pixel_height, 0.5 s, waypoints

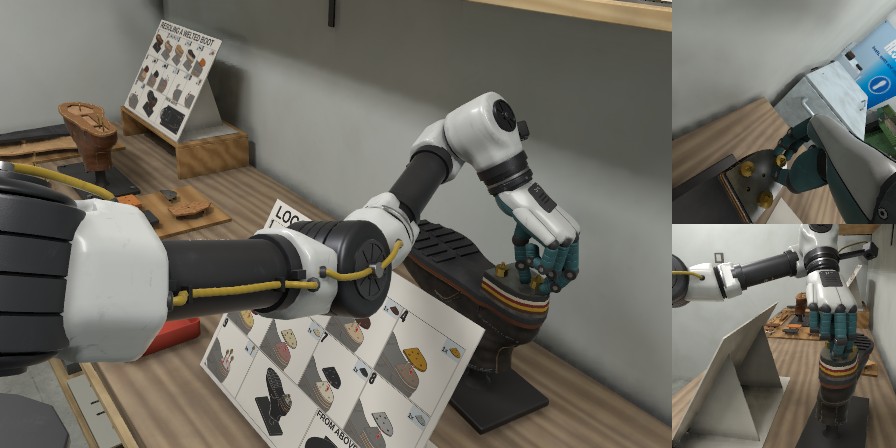R 291 420 713, 0 100 0, 83 0 -56, 13, tips 15 32 125, 24 60 126, 6 61 125, -10 40 66, -21 39 59. Base. Camera 658, 2 44 90, 100 -4 0

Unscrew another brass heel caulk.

R537278238500444499487t500510497i499493498m500496498r500500496l501500497
